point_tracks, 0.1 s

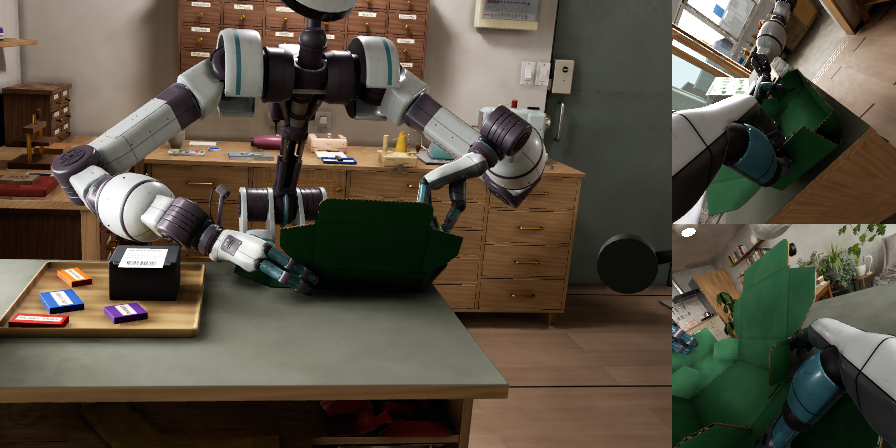R -82 102 1552, 78 48 41, 40 13 -91, 119, tips 25 -23 147, 30 138 149, 6 138 150. L 213 12 1594, -12 99 -11, 99 12 6, 0, tips 22 -48 152, 32 -64 154, 7 -66 155. Base. Camera 1361, 6 -97 -24
0: (245.4, 246.0, 1.502)
1: (282.7, 267.2, 1.615)
2: (307.1, 280.6, 1.489)
3: (0.025, -0.023, 0.147)
4: (0.030, 0.138, 0.149)
5: (0.006, 0.138, 0.150)
10: (443.4, 172.2, 1.608)
11: (442.4, 229.5, 1.595)
12: (432.9, 228.4, 1.593)
13: (0.022, -0.048, 0.152)
14: (0.032, -0.064, 0.154)
15: (0.007, -0.066, 0.155)
base: (0.000, 0.000, 0.000)

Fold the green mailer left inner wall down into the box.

0: (247.0, 250.2, 1.511)
1: (284.7, 273.4, 1.620)
2: (308.7, 283.5, 1.493)
3: (0.001, -0.021, 0.144)
10: (444.1, 173.4, 1.607)
11: (443.1, 230.8, 1.595)
12: (433.6, 229.6, 1.594)
13: (0.029, -0.081, 0.137)
14: (0.028, -0.043, 0.144)
15: (0.007, -0.051, 0.147)
